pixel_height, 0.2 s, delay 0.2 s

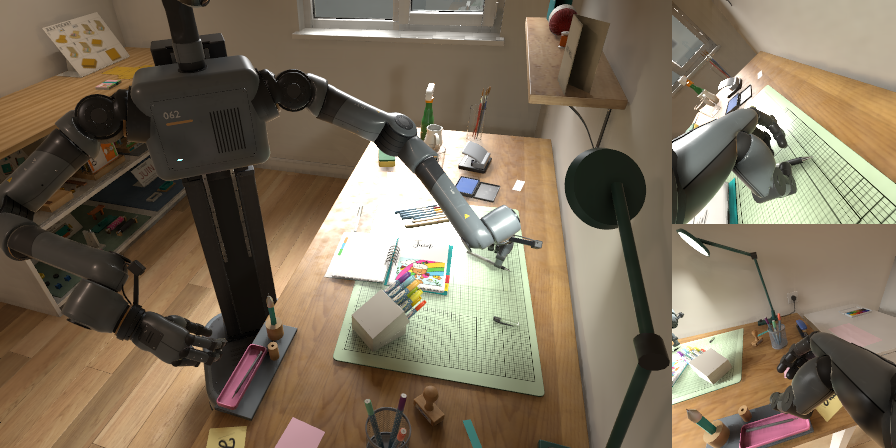R -273 674 558, 53 71 47, 67 -1 -74, 30, tips 16 23 123, 26 70 125, 6 70 124, -13 40 67. L 417 831 934, -1 100 0, -41 0 -91, 10, tips 17 -28 108, 26 -65 109, 6 -44 75, -13 -40 67. Base. Camera 863, -3 59 81, 100 5 0

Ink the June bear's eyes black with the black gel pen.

R211338189500500500501t500500500i500501500r500500500 L496266005t500500500i500500500m500501499r500500499 B500500500
